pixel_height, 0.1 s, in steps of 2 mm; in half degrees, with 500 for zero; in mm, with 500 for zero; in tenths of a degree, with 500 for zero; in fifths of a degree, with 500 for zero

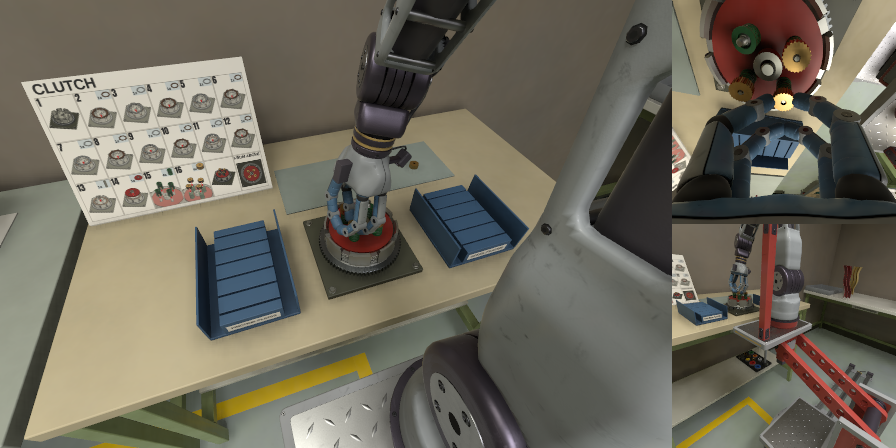R 22 394 342, -19 97 -12, 55 0 -83, 17, tips 18 -17 146, 18 17 146, -18 5 142, -18 -5 142. Base. Head -19 49. Camera 1374, 0 76 65, 100 0 0

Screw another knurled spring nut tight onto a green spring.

R346221490500531500498t500499500i500501501 B500500500
